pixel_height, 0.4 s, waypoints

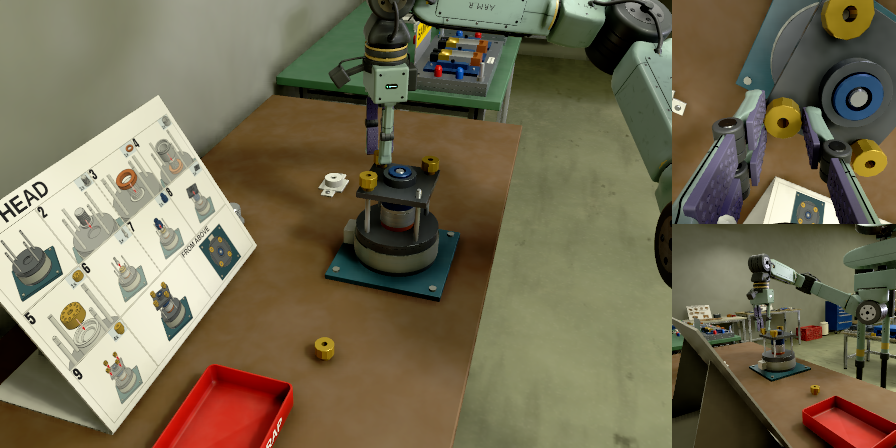R 72 460 926, 0 100 0, 16 0 -99, 27. Base. Camera 643, 0 55 84, 100 1 0

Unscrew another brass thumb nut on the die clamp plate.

R382147183500420500491 B500500500
